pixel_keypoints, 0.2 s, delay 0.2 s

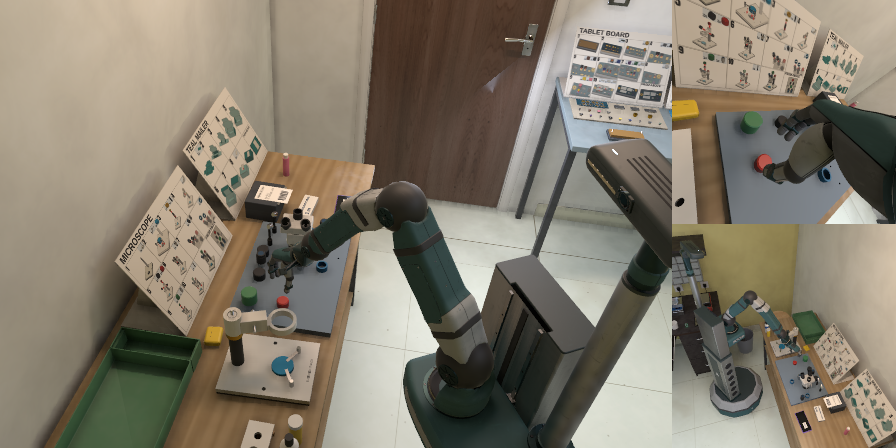R -151 156 1604, -15 80 58, -54 -56 63, 50, tips 15 14 124, 24 79 125, 7 80 125. Base. Camera 1321, 4 -75 -66

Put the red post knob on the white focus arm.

R452552534451613531440586534t500500500i500500500 B500500500
